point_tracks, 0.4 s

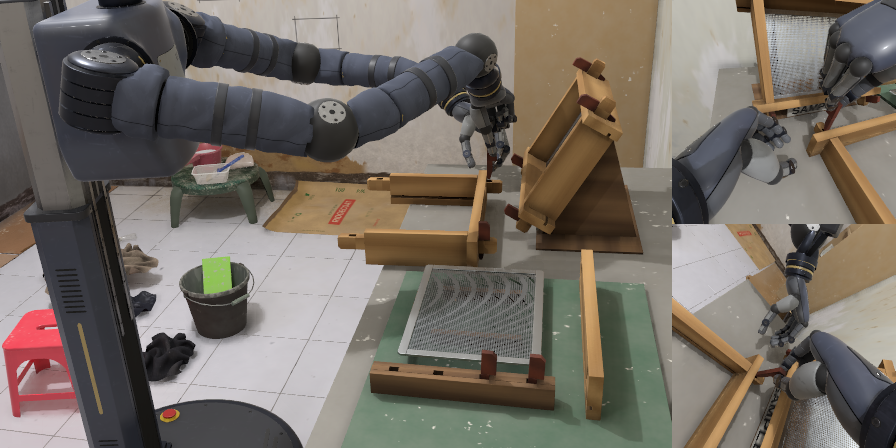R 293 -142 1430, 29 90 33, 20 -39 90, 0, tips 16 40 124, 16 55 125, 7 45 64, -10 42 57, -21 41 52. L 293 -125 1536, -10 96 -25, -97 -4 26, 24, tips 15 -28 124, 21 -67 125, 4 -67 125, -13 -67 122, -28 -69 109. Camera 1413, -8 -91 -41
0: (477.5, 85.3, 1.390)
1: (491.8, 148.6, 1.421)
2: (492.0, 145.3, 1.439)
3: (0.016, 0.040, 0.124)
4: (0.016, 0.055, 0.125)
5: (0.007, 0.045, 0.064)
6: (-0.010, 0.042, 0.057)
7: (-0.021, 0.041, 0.052)
10: (484.0, 105.7, 1.567)
11: (469.7, 160.6, 1.542)
12: (491.9, 160.9, 1.531)
13: (0.015, -0.028, 0.124)
14: (0.021, -0.067, 0.125)
15: (0.004, -0.067, 0.125)
16: (-0.013, -0.067, 0.122)
17: (-0.028, -0.069, 0.109)

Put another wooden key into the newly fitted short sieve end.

0: (477.4, 87.6, 1.390)
1: (491.6, 150.8, 1.421)
2: (491.8, 147.5, 1.439)
3: (0.017, 0.046, 0.123)
4: (0.017, 0.050, 0.123)
13: (0.015, -0.027, 0.124)
15: (0.004, -0.066, 0.125)
